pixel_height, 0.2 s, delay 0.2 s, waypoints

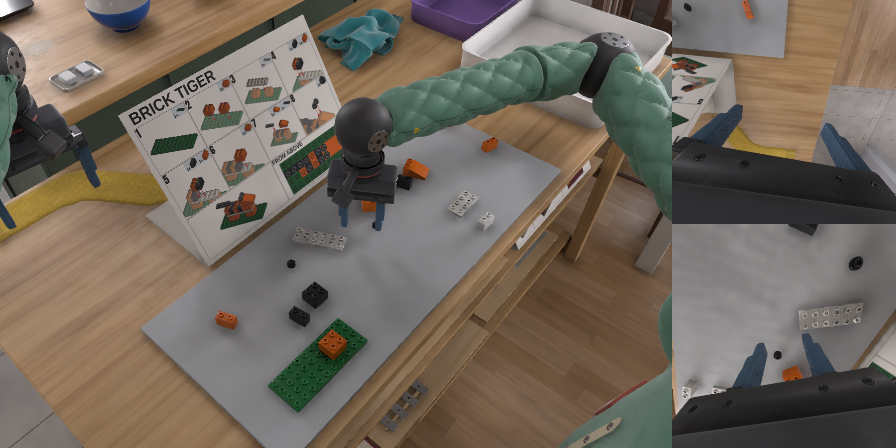R 32 764 704, 0 100 0, -98 0 18, 50. L -402 563 570, 0 100 0, -76 0 -64, 110. Camera 829, -1 74 67, 100 2 0

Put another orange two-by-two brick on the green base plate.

R366203067500489500499 L050196266500500500500
